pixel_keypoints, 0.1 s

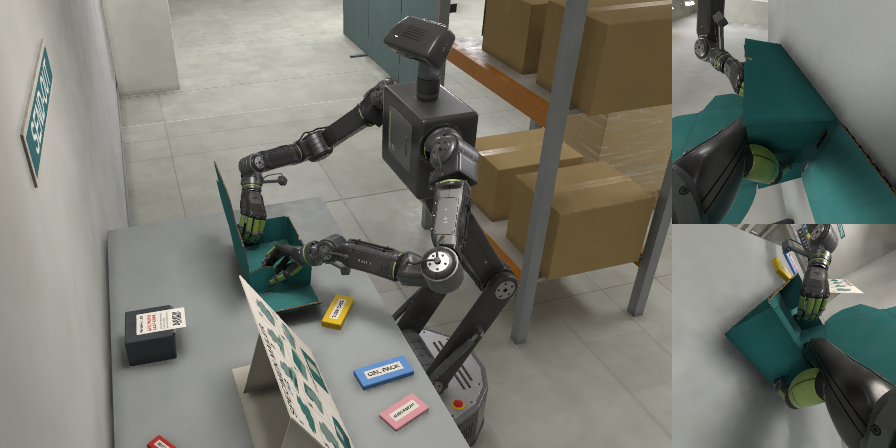R -254 42 2007, -27 92 28, 38 37 -85, 3, tips 20 42 122, 21 60 124, 5 60 124, -12 61 121, -27 62 109. L -177 148 1817, -71 69 14, 36 54 -76, 0, tips 16 -39 123, 21 -50 125, 4 -50 124, -13 -49 121, -29 -50 110. Base. Camera 1119, -1 -85 -53

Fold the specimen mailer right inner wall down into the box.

R422464503415519500416522504t501531482i499482493m500492497r500496499l500498500 L465535500435583500433577500t502463479i497523488m502509494r501506497l502503499 B500500500
